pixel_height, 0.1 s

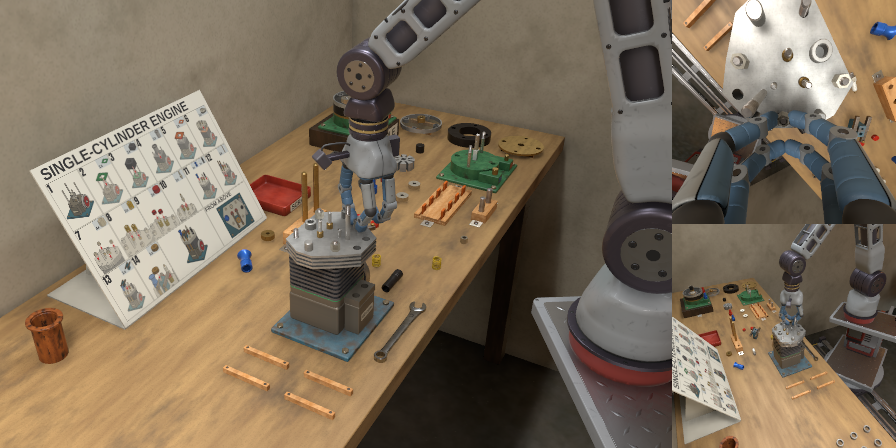R 50 573 967, 1 100 1, -45 -1 89, 8, tips 18 -12 146, 18 11 145, -18 6 144, -18 -5 143. Base. Camera 761, 0 52 86, 100 0 0

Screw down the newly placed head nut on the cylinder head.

R367219188499550501492t500513494i500483493m500489495r500510495 B500500500
